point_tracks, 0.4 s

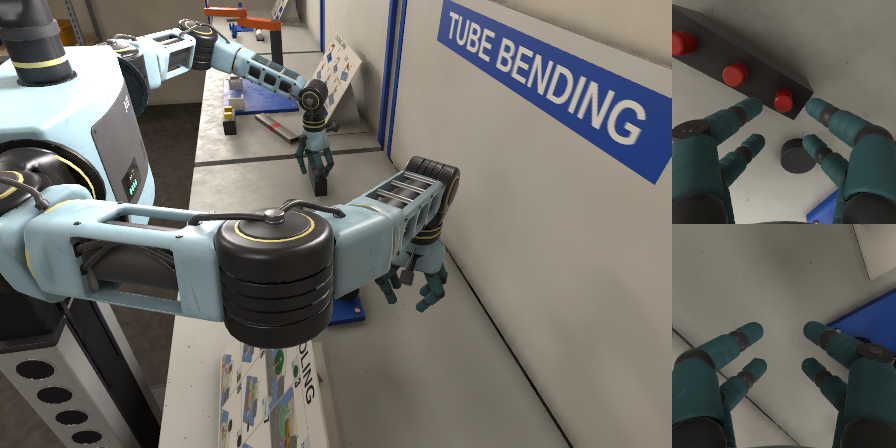R 125 119 700, -2 79 62, -94 -22 26, 32, tips 18 -24 131, 19 24 131, -19 24 131, -19 -24 131. L -61 -152 1172, -2 79 62, 67 47 -58, 34, tips 18 25 131, 19 -25 131, -19 -25 131, -19 25 131. Base. Camera 685, 2 -79 -62
0: (417.7, 239.0, 0.626)
1: (422.8, 296.4, 0.694)
2: (392.9, 288.3, 0.707)
3: (0.018, -0.024, 0.131)
4: (0.019, 0.024, 0.131)
5: (-0.019, 0.024, 0.131)
6: (-0.019, -0.024, 0.131)
10: (313.1, 131.4, 1.098)
11: (319.9, 173.9, 1.156)
12: (307.8, 166.4, 1.187)
13: (0.018, 0.025, 0.131)
14: (0.019, -0.025, 0.131)
15: (-0.019, -0.025, 0.131)
16: (-0.019, 0.025, 0.131)
base: (0.000, 0.000, 0.000)

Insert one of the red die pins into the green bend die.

0: (417.8, 239.0, 0.626)
1: (422.9, 296.4, 0.694)
2: (392.9, 288.3, 0.707)
3: (0.018, -0.024, 0.130)
10: (313.1, 135.6, 1.105)
11: (318.4, 176.6, 1.167)
12: (309.4, 170.9, 1.191)
13: (0.018, 0.017, 0.131)
14: (0.019, -0.019, 0.131)
15: (-0.019, -0.017, 0.131)
16: (-0.019, 0.017, 0.131)
